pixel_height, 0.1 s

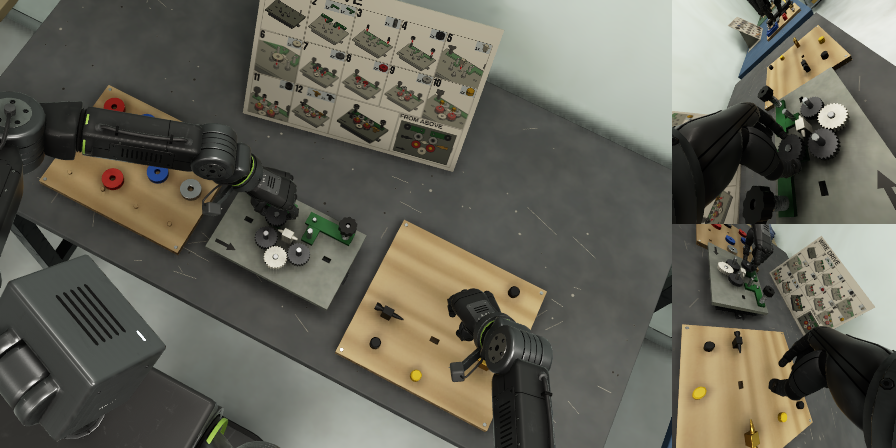R 290 1249 318, 0 100 -1, -30 0 95, 11, tips 13 23 104, 13 56 106, 5 36 63, -8 34 55, -18 33 50. L -1 1320 524, 2 100 -1, -99 3 16, 20, tips 13 -17 104, 13 -62 105, 5 -38 53, -9 -36 47, -19 -35 43. Base. Camera 1396, 7 93 36, 100 -8 0

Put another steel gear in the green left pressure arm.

R456322147500500500499t500500500i500500500m499501500r500500500l500500500 L275214069500500500485t501487498i501513497m500500501r500500500l500500500 B500500500
